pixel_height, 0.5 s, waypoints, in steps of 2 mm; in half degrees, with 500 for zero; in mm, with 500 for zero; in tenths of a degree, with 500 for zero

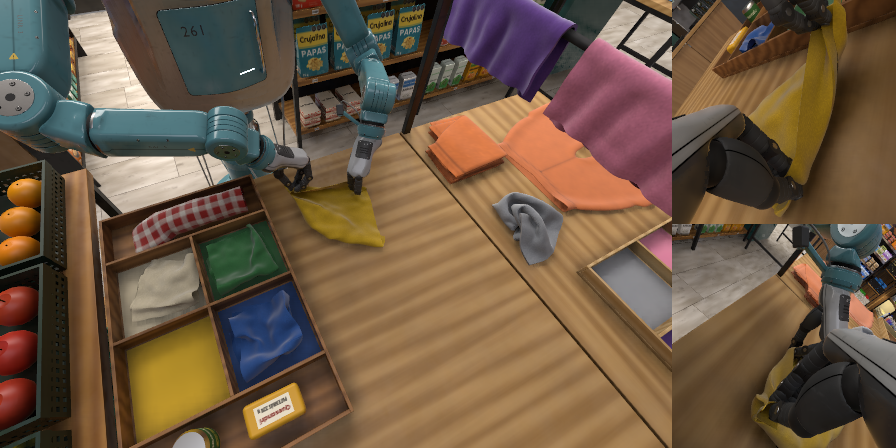R -78 547 451, 0 100 0, 91 0 42, 0, tips 12 42 123, 17 53 125, 3 52 124. L 73 609 500, 0 100 0, 22 0 98, 0, tips 13 -40 125, 21 -46 124, 4 -50 125. Base. Camera 1379, 3 85 53, 100 -4 0

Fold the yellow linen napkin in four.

R292183416500500500501t507522491i502485493m501493496 L355180398500496500500t505471487i498515493m501509495 B500500500
